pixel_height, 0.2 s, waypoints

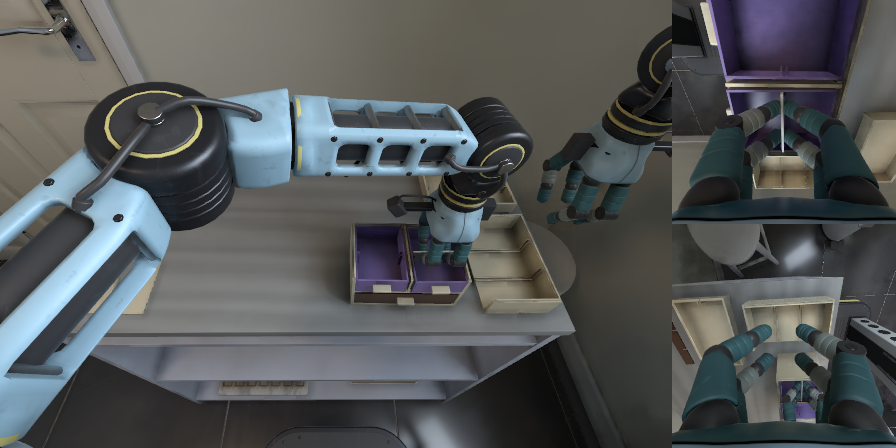R 335 362 308, -1 100 0, -4 -1 -100, 24, tips 19 -20 131, 19 20 131, -19 20 131, -19 -20 131. L 158 437 275, 0 100 0, 1 0 100, 0, tips 19 4 130, 19 -8 131, -19 -8 131, -19 5 130. Base. Head 0 53. Camera 529, 0 80 60, 100 0 0

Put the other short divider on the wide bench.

R562204167500500500499t500499500i500501499m500500500r500500500 L435248099500500500501t500488493i500518490m500518490r500484491 B500500500
